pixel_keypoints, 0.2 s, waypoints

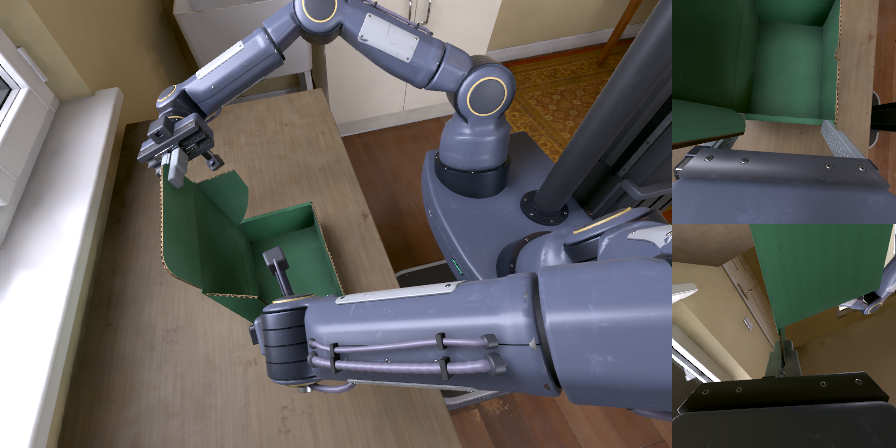R -238 -63 497, 24 69 -68, 88 -45 -14, 2. L -55 148 548, -9 17 98, 95 -27 13, 110. Base. Camera 612, -5 -59 -81

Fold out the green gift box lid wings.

R349366499326441498364417498 L465651508504621506426656506 B500500500
